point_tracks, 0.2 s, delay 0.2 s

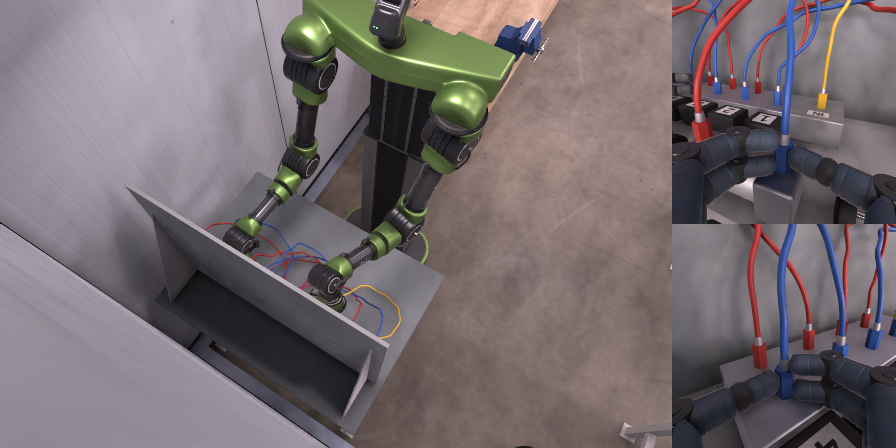R -277 198 1837, 42 69 58, 73 12 -67, 8, tips 0 -12 126, 12 13 129, -12 13 130. L -52 270 1646, -33 31 89, 77 63 7, 7, tips 0 12 127, 12 -12 129, -12 -13 131. Base. Camera 2692, -3 -42 -91
0: (240.5, 256.2, 1.767)
1: (255.7, 277.3, 1.847)
2: (260.6, 278.8, 1.828)
3: (0.000, -0.012, 0.126)
4: (0.012, 0.013, 0.129)
5: (-0.012, 0.013, 0.130)
10: (331.1, 300.3, 1.540)
11: (322.1, 309.3, 1.647)
12: (315.7, 304.2, 1.646)
13: (0.000, 0.012, 0.127)
14: (0.012, -0.012, 0.129)
15: (-0.012, -0.013, 0.131)
base: (0.000, 0.000, 0.000)

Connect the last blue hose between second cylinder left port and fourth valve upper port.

0: (238.4, 252.0, 1.758)
1: (252.3, 273.0, 1.844)
2: (260.3, 275.4, 1.813)
3: (0.000, -0.021, 0.130)
4: (0.012, 0.021, 0.131)
5: (-0.012, 0.021, 0.131)
10: (333.6, 298.5, 1.525)
11: (326.5, 309.6, 1.634)
12: (315.4, 300.6, 1.630)
13: (0.000, 0.022, 0.130)
14: (0.012, -0.021, 0.131)
15: (-0.012, -0.021, 0.130)
